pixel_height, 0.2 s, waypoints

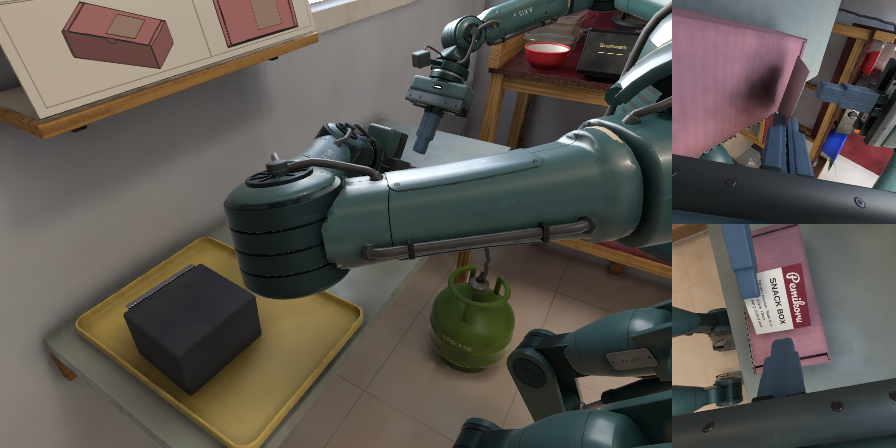R 151 365 765, -36 83 -43, -77 0 64, 0. L 119 375 688, 61 50 61, 32 -87 39, 0. Base. Camera 475, -1 58 82, 100 2 0

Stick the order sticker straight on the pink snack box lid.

R420146110500500500501 L407171099499499501499
